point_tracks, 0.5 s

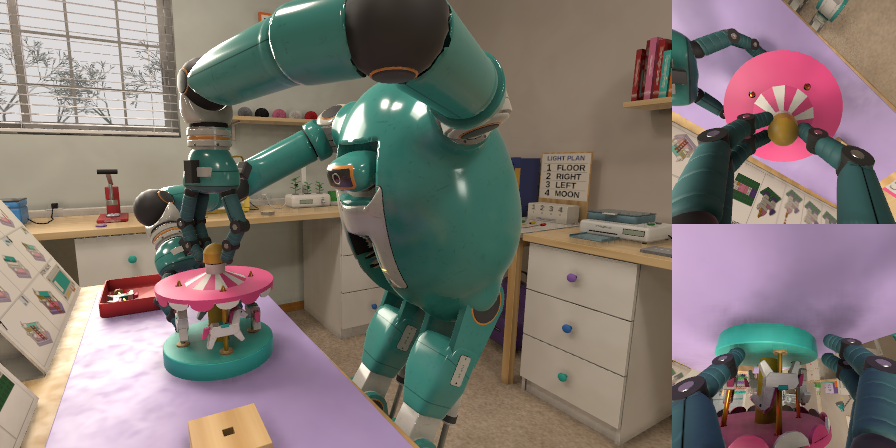R -216 151 658, 54 77 -33, 62 -9 78, 86, tips 0 -52 145, 12 51 146, -12 51 147. L -177 40 574, 0 99 16, 87 8 -48, 25, tips 0 22 145, 12 -20 146, -12 -20 147. Base. Camera 298, 0 -99 -16
0: (178.2, 255.5, 0.698)
1: (177.8, 321.5, 0.617)
2: (232.9, 304.3, 0.700)
3: (0.000, -0.052, 0.145)
4: (0.012, 0.051, 0.146)
5: (-0.012, 0.051, 0.147)
10: (210.1, 167.7, 0.555)
11: (226.0, 251.7, 0.563)
12: (203.6, 248.4, 0.585)
13: (0.000, 0.022, 0.145)
14: (0.012, -0.020, 0.146)
15: (-0.012, -0.020, 0.147)
base: (0.000, 0.000, 0.000)

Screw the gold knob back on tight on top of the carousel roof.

0: (177.5, 259.7, 0.698)
1: (178.0, 327.3, 0.619)
2: (233.6, 307.4, 0.702)
3: (0.000, -0.054, 0.146)
10: (208.9, 168.1, 0.553)
11: (234.1, 248.6, 0.585)
12: (192.4, 252.8, 0.560)
13: (0.000, 0.029, 0.145)
14: (0.012, -0.028, 0.147)
15: (-0.012, -0.026, 0.147)
